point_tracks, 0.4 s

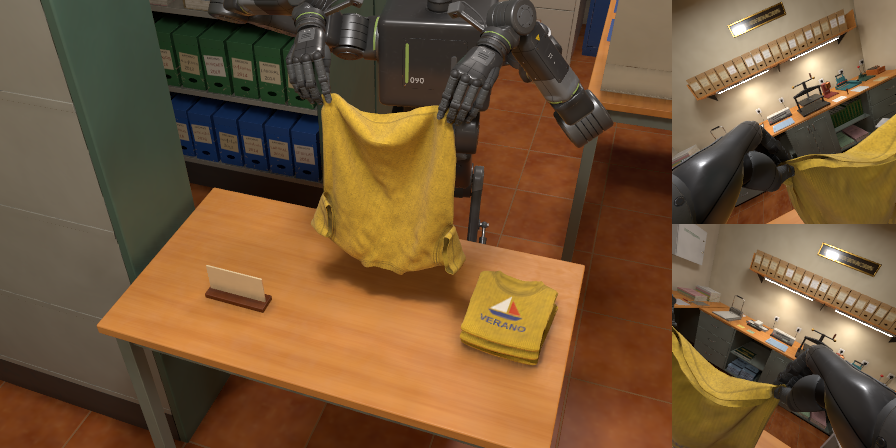R -22 -252 1426, 23 95 21, -25 26 -93, 0, tips 16 42 125, 23 55 127, 3 47 126, -12 47 121, -28 49 109. L 205 -206 1353, -38 84 38, 38 -23 89, 0, tips 16 -40 124, 22 -51 126, 3 -46 125, -13 -47 122, -27 -49 110. Base. Camera 1260, -5 -77 -64
0: (309.8, 33.4, 1.401)
1: (325.3, 94.3, 1.435)
2: (322.6, 95.3, 1.416)
3: (0.016, 0.042, 0.125)
4: (0.023, 0.055, 0.127)
5: (0.003, 0.047, 0.126)
6: (-0.012, 0.047, 0.121)
7: (-0.028, 0.049, 0.109)
10: (474.0, 52.6, 1.307)
11: (446.4, 112.1, 1.362)
12: (443.8, 113.2, 1.344)
13: (0.016, -0.040, 0.124)
14: (0.022, -0.051, 0.126)
15: (0.003, -0.046, 0.125)
16: (-0.013, -0.047, 0.122)
17: (-0.027, -0.049, 0.110)
base: (0.000, 0.000, 0.000)

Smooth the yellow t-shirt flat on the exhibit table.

0: (309.9, 33.4, 1.401)
1: (325.4, 94.3, 1.435)
2: (322.7, 95.3, 1.416)
3: (0.022, 0.087, 0.096)
4: (0.018, 0.026, 0.112)
5: (0.006, 0.034, 0.117)
10: (474.0, 52.6, 1.307)
11: (446.5, 112.1, 1.362)
12: (443.8, 113.2, 1.344)
13: (0.022, -0.084, 0.097)
14: (0.018, -0.023, 0.111)
15: (0.005, -0.035, 0.117)
